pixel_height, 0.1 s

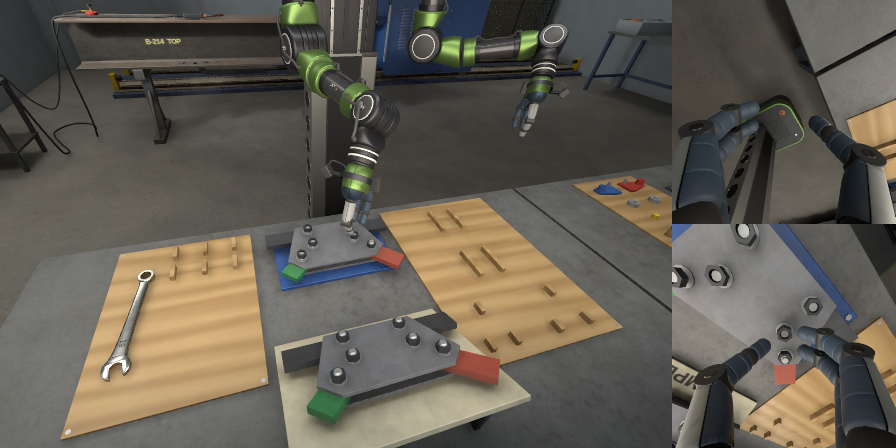R 59 451 555, 1 100 2, 42 -3 91, 29, tips 0 -23 145, 12 23 146, -12 22 147. L 590 372 950, 0 100 0, -30 0 -95, 55, tips 0 37 146, 12 -35 146, -12 -36 146. Base. Camera 537, 2 63 77, 100 -4 0

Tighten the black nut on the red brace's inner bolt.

R354224085500500500501t500500501i500500500m500500500 L521128164500500500501i500500500m500500500 B500500500
